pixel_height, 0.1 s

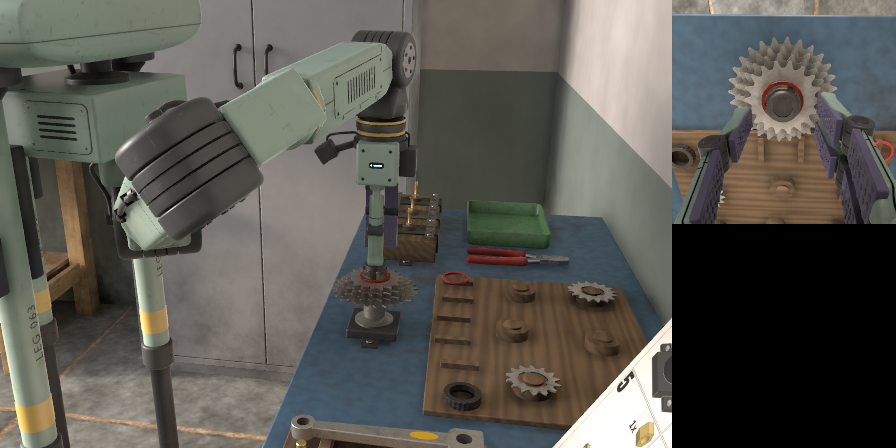R 57 337 864, 0 100 0, 18 0 98, 54. Base. Camera 459, 0 34 94, 100 0 0

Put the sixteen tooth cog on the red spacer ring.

R393232135500500500525 B500500500
